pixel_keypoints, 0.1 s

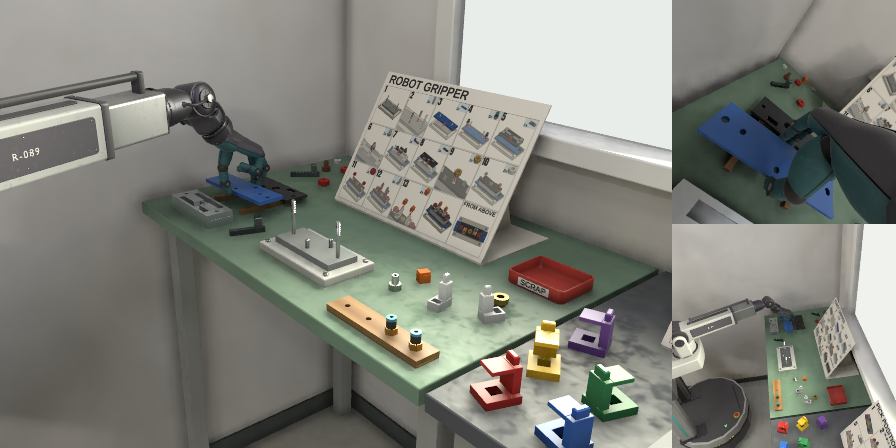R -199 -82 1489, 0 93 38, 77 -24 59, 52, tips 15 13 122, 23 80 123, 6 80 123, -8 29 69, -16 30 60. Base. Camera 529, 0 -93 -38

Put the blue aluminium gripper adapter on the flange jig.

R404357499395442502418434496t503534490i498480498m500481495r500499496l501500500
